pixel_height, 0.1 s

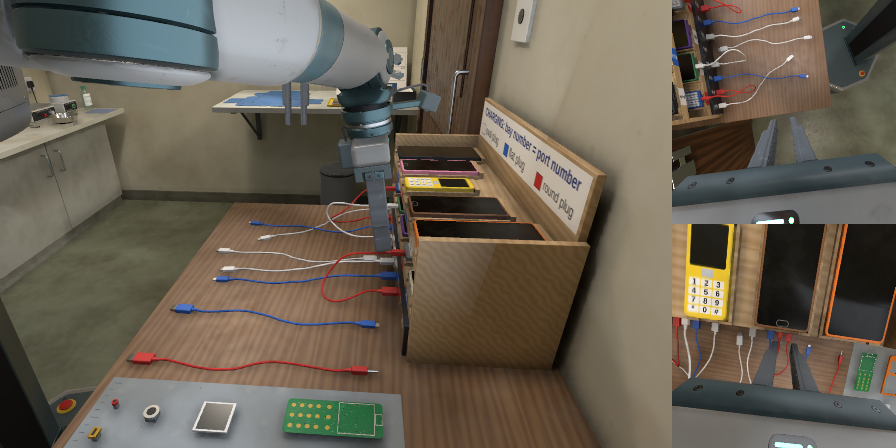R 71 302 553, 15 99 -2, -8 0 -100, 22. L -93 207 945, -2 98 -21, -100 0 8, 24. Camera 416, 0 45 89, 100 0 0

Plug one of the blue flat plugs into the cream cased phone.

R372249117500502498500 L295119209500500500500
